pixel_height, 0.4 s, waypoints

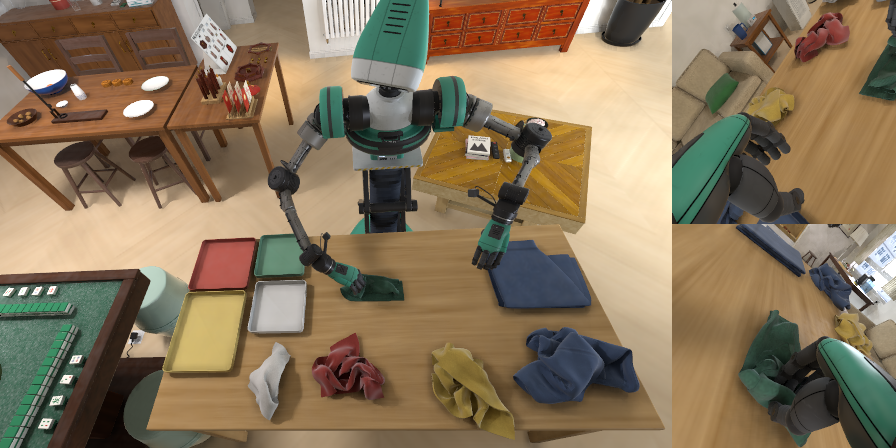R -37 1085 559, 16 99 -5, 95 -17 -26, 18, tips 15 30 125, 21 63 126, 4 63 125, -12 62 122, -27 64 110. L 371 914 549, -1 100 0, 51 1 86, 44, tips 15 -17 124, 21 -76 125, 4 -77 125, -12 -76 122, -28 -79 109. Base. Camera 1108, -7 79 61, 100 9 0

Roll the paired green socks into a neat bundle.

R353284015502500503482t500506499i500496499m500493500r500492500l500490500 L478255194500500500501t500500500i500500500m500500500r500500500l500500500 B500500500
